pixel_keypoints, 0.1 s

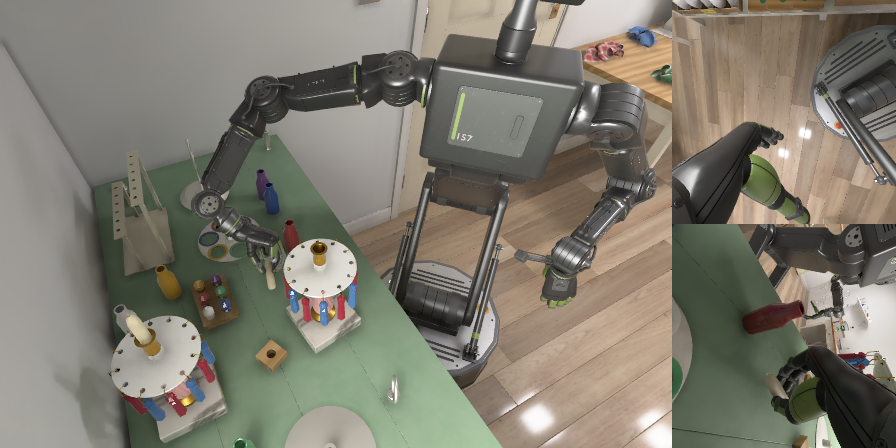R -170 111 1021, 15 93 32, 96 -21 17, 13, tips 15 32 125, 24 62 125, 6 59 125, -10 43 57, -21 42 52. L 590 154 1125, 34 -9 93, 3 -99 -10, 96, tips 15 12 123, 21 -106 124, 4 -106 125, -13 -107 122, -28 -104 102. Base. Camera 1630, -1 -69 -73

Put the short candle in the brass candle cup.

R422495494428562495436560493t500509497i499496499m500495498r500500499l501500500 L715596500 B500500500
